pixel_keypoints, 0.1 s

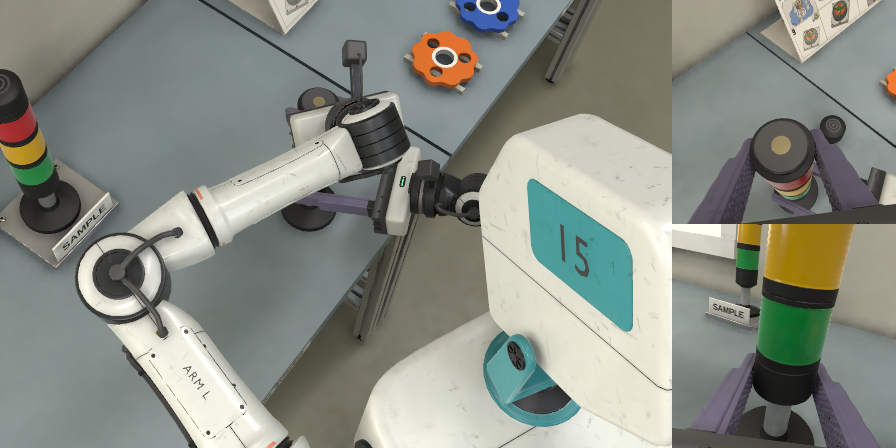R -47 -69 1344, -97 -13 22, 22 -86 46, 55. L -27 -150 1196, -27 -21 94, 94 -25 21, 55. Base. Camera 1249, 7 -46 -89

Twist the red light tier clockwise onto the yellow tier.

R545445500463457502473404498 L494350501503330500457336505 B500500500
